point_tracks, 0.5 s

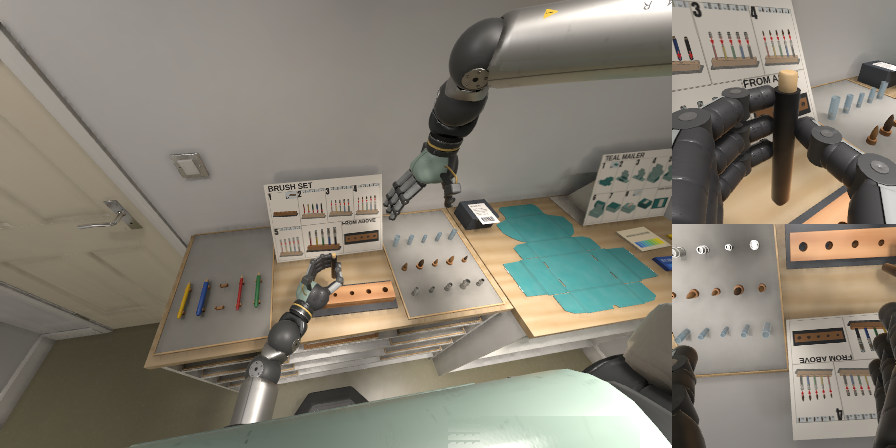R 202 -46 540, 0 67 74, -99 10 -9, 126, tips 0 -75 145, 23 74 147, 0 74 147, -23 74 147. L -11 122 673, 48 -63 61, 88 36 -32, 12, tips 0 16 144, 23 -14 147, 0 -14 146, -23 -13 146. Base. Head -8 48. Camera 749, 0 -67 -75
0: (435.6, 160.3, 0.451)
1: (447.5, 201.1, 0.547)
2: (389.6, 206.9, 0.533)
3: (0.000, -0.075, 0.145)
4: (0.023, 0.074, 0.147)
5: (0.000, 0.074, 0.147)
6: (-0.023, 0.074, 0.147)
10: (309.5, 296.8, 0.600)
11: (336.1, 265.7, 0.668)
12: (326.7, 261.3, 0.678)
13: (0.000, 0.016, 0.144)
14: (0.023, -0.014, 0.147)
15: (0.000, -0.014, 0.146)
16: (-0.023, -0.013, 0.146)
base: (0.000, 0.000, 0.000)
head: (-0.140, 0.839)

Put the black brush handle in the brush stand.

0: (435.5, 160.4, 0.451)
1: (447.5, 201.1, 0.547)
2: (389.6, 206.9, 0.533)
10: (343.2, 302.6, 0.601)
11: (366.7, 270.8, 0.666)
12: (360.7, 267.7, 0.673)
13: (0.000, 0.002, 0.138)
14: (0.023, -0.006, 0.144)
15: (0.000, -0.005, 0.143)
16: (-0.023, -0.004, 0.143)
